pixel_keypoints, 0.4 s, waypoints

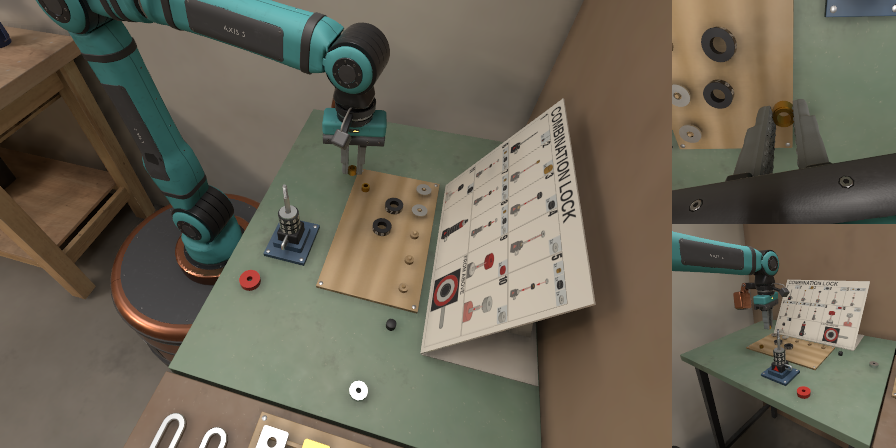R 33 -114 769, 0 63 78, -100 -6 4, 17. Camera 655, 0 -63 -78

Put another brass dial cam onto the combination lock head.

R468320368481408384463407384
